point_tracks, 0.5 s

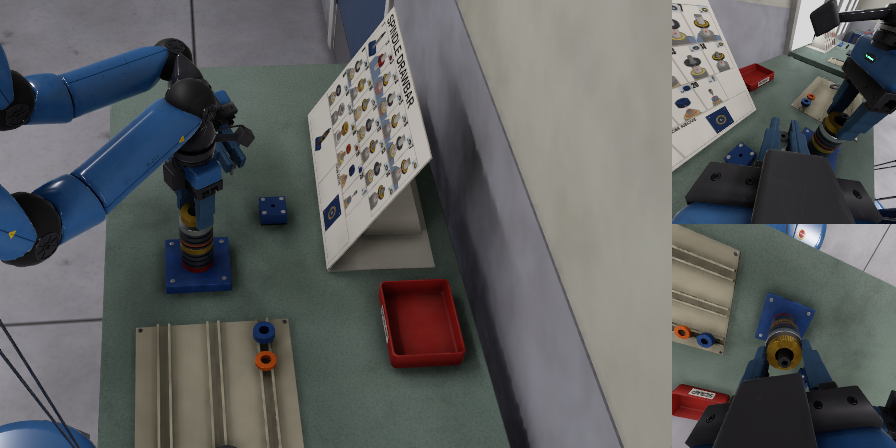R -230 -22 1643, -7 70 71, -62 -59 52, 47. L -175 -108 1709, 52 81 -27, -82 37 -44, 14. Base. Camera 2175, 6 -70 -71
0: (191.9, 154.8, 1.557)
1: (205.4, 221.8, 1.626)
2: (183.1, 197.7, 1.660)
10: (198.1, 104.5, 1.741)
11: (223.2, 163.1, 1.701)
12: (240.6, 156.1, 1.716)
base: (0.000, 0.000, 0.000)

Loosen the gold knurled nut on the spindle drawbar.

0: (192.0, 153.5, 1.556)
1: (208.2, 222.4, 1.621)
2: (180.6, 194.7, 1.661)
10: (197.9, 104.5, 1.741)
11: (226.6, 161.6, 1.704)
12: (236.9, 157.5, 1.713)
